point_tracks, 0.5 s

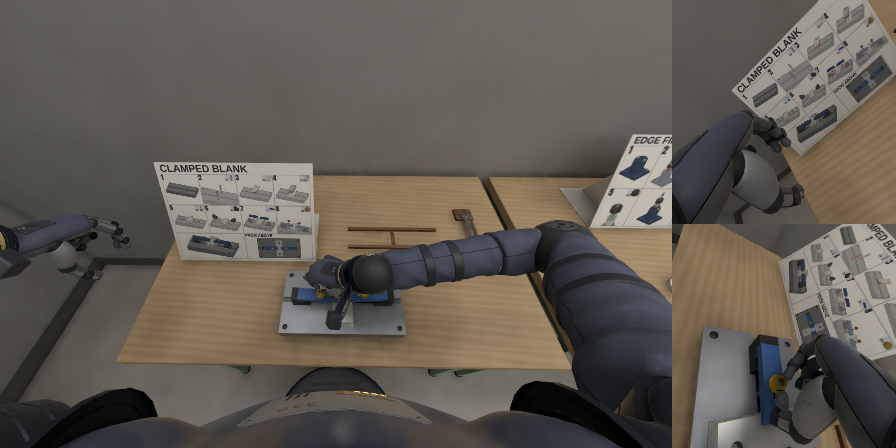R -34 171 616, -2 60 80, -84 -44 31, 7, tips 17 31 107, 18 62 109, 7 44 72, -10 41 63, -22 41 57. L -434 65 460, 0 59 81, -16 79 -58, 49, tips 15 -15 124, 24 -78 125, 6 -79 125, -10 -40 66, -21 -39 60. Base. Camera 680, 0 -59 -80
0: (320.7, 268.7, 0.520)
1: (326.2, 292.8, 0.612)
2: (317.5, 287.2, 0.620)
3: (0.017, 0.031, 0.107)
4: (0.018, 0.062, 0.109)
5: (0.007, 0.044, 0.072)
6: (-0.010, 0.041, 0.063)
7: (-0.022, 0.041, 0.057)
10: (46.1, 218.8, 0.363)
11: (93.5, 273.7, 0.440)
12: (119.4, 241.9, 0.480)
13: (0.015, -0.015, 0.124)
14: (0.024, -0.078, 0.125)
15: (0.006, -0.079, 0.125)
16: (-0.010, -0.040, 0.066)
17: (-0.021, -0.039, 0.060)
base: (0.000, 0.000, 0.000)

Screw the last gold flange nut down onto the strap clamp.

0: (319.8, 269.1, 0.519)
1: (325.0, 292.9, 0.611)
2: (317.2, 287.9, 0.618)
3: (0.005, 0.034, 0.106)
4: (0.029, 0.060, 0.108)
7: (-0.021, 0.041, 0.057)
10: (45.6, 218.9, 0.363)
11: (93.1, 273.9, 0.439)
12: (119.2, 241.9, 0.480)
14: (0.023, -0.078, 0.125)
15: (0.006, -0.078, 0.125)
16: (-0.010, -0.041, 0.066)
